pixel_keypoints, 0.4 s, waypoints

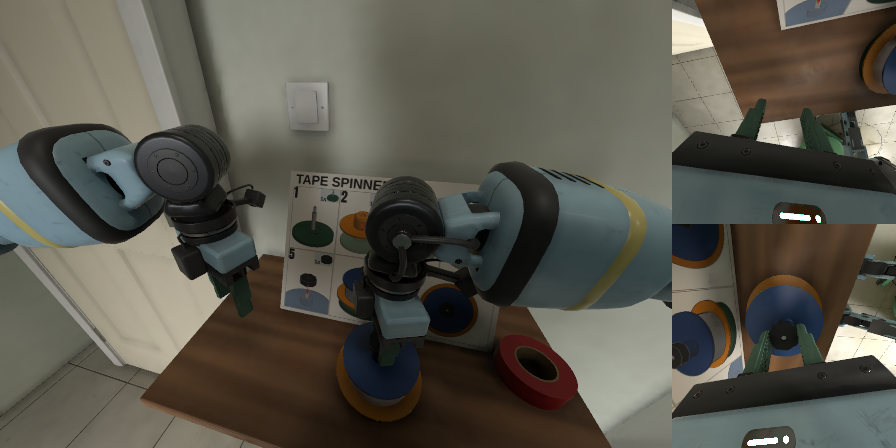R 68 174 331, 0 87 50, 9 50 -86, 35. L -159 113 345, 0 87 50, 80 30 -52, 49. Base. Head 13 30. Camera 413, 0 -87 -50

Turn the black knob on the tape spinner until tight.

R556584502554657478536692526 L377509500410624499385593499 B500500500
